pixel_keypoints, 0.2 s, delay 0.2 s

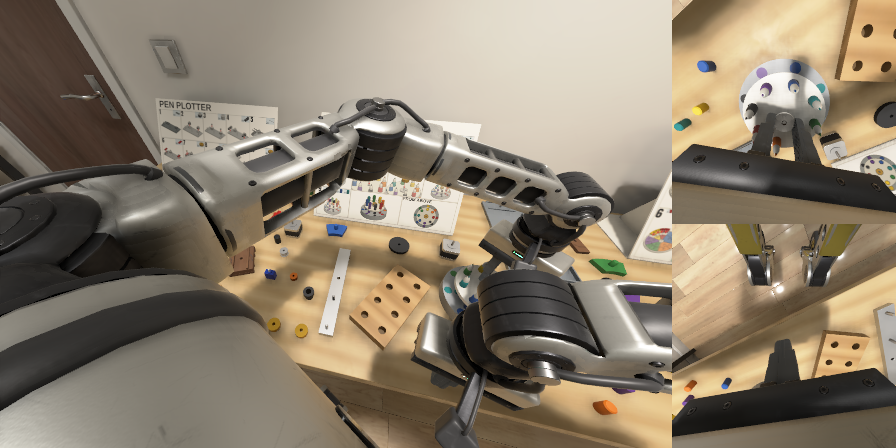R 151 221 323, 0 71 71, -90 -31 31, 0. L 317 116 450, 0 71 71, -56 -58 59, 25. Base. Head 40 45. Camera 1269, 0 -71 -71

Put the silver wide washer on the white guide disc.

R639689500612733498593720502 L686536531647584510657596542 B500500500
